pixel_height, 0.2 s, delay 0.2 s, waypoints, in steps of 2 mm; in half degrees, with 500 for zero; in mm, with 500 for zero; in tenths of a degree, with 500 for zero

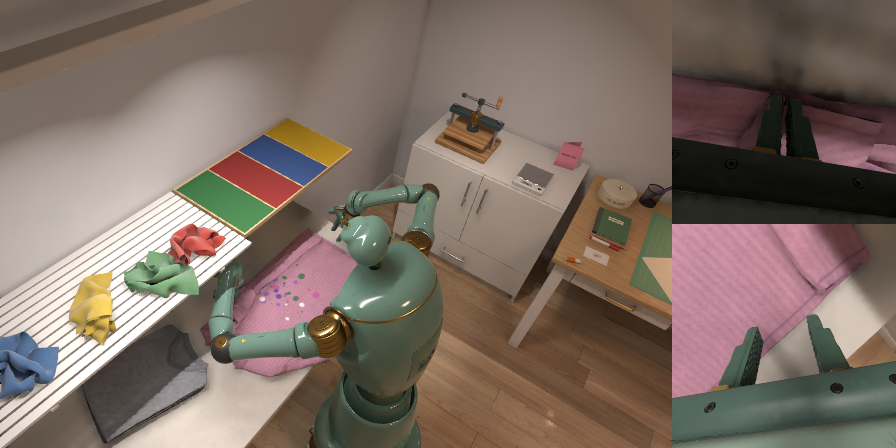R 113 1419 1372, -34 94 3, -38 -17 91, 46. L -288 1500 1059, -8 99 6, 58 0 81, 7. Base. Camera 2302, 5 70 71, 100 -8 0

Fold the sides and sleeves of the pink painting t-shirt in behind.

R336233441 L229300410500500500495 B500500500
